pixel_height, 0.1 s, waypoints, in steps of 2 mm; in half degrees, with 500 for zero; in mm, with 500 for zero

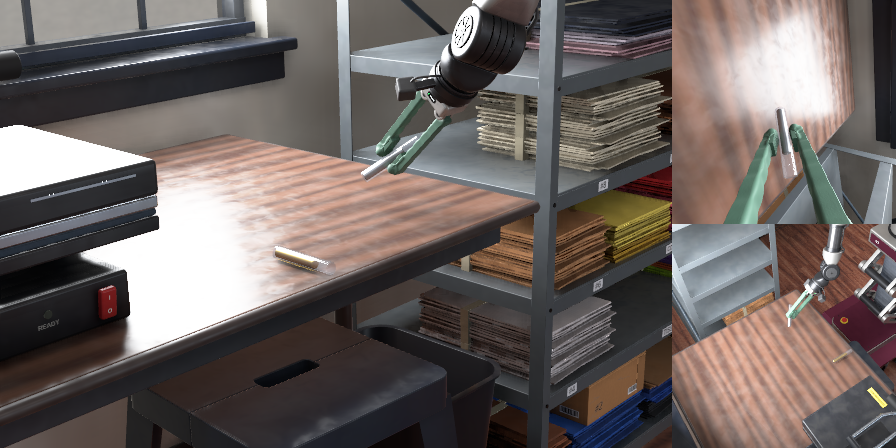R 73 377 1496, -45 71 54, -49 -70 51, 16. Camera 1184, -1 31 95, 100 3 0

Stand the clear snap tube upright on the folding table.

R369156402538446453492
